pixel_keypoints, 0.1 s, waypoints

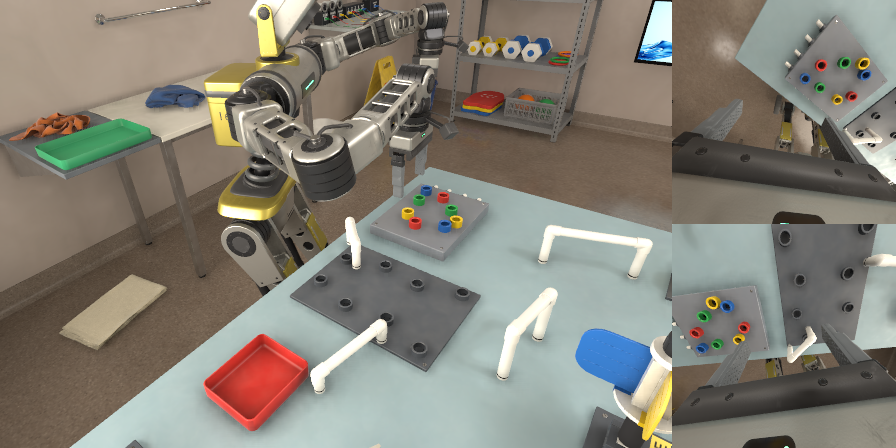R 157 -94 946, 5 82 56, -53 50 -69, 100. L 252 -349 1231, 4 83 55, -20 55 -81, 110. Base. Camera 690, -4 -83 -55

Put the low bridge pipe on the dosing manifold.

R573361495583423494556459498 L592244500 B499500500
